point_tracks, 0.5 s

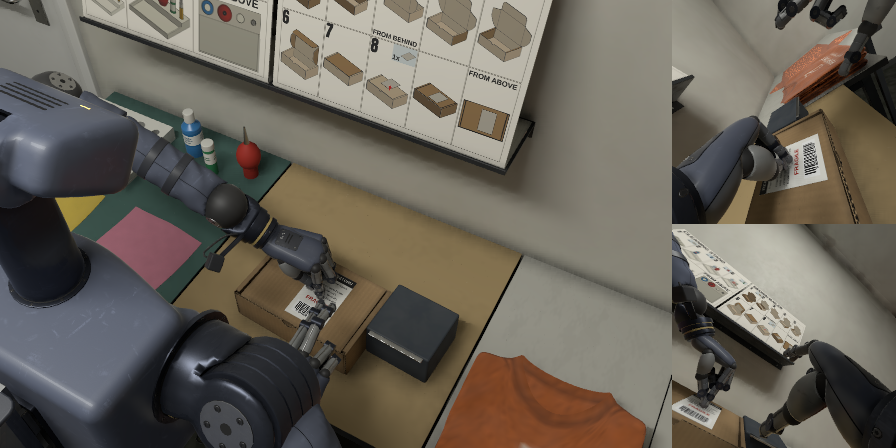R -25 172 1115, 45 -43 78, 14 -83 -54, 96, tips 15 -12 123, 24 105 124, 7 106 126, -10 40 66, -21 40 59. L -29 118 1285, 34 70 63, -87 -1 48, 0, tips 7 -46 122, 17 -47 124, 6 -43 74, -10 -41 66, -21 -39 59. Base. Camera 1135, -2 -65 -76
0: (277.3, 386.2, 1.021)
1: (313.7, 366.3, 1.146)
2: (323.4, 308.2, 1.083)
3: (0.015, -0.012, 0.123)
4: (0.024, 0.105, 0.124)
5: (0.007, 0.106, 0.126)
6: (-0.010, 0.040, 0.066)
7: (-0.021, 0.040, 0.059)
10: (291.9, 244.0, 1.209)
11: (313.3, 291.0, 1.290)
12: (323.3, 291.6, 1.280)
13: (0.007, -0.046, 0.122)
14: (0.017, -0.047, 0.124)
15: (0.006, -0.043, 0.074)
16: (-0.010, -0.041, 0.066)
17: (-0.021, -0.039, 0.059)
base: (0.000, 0.000, 0.000)

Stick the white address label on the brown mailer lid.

0: (278.0, 386.1, 1.021)
1: (314.3, 366.2, 1.146)
2: (324.0, 308.1, 1.084)
4: (0.024, 0.106, 0.124)
5: (0.007, 0.106, 0.125)
10: (290.3, 243.9, 1.202)
11: (311.5, 291.2, 1.283)
12: (321.6, 291.9, 1.273)
13: (0.015, -0.042, 0.125)
14: (0.017, -0.050, 0.125)
15: (0.006, -0.043, 0.073)
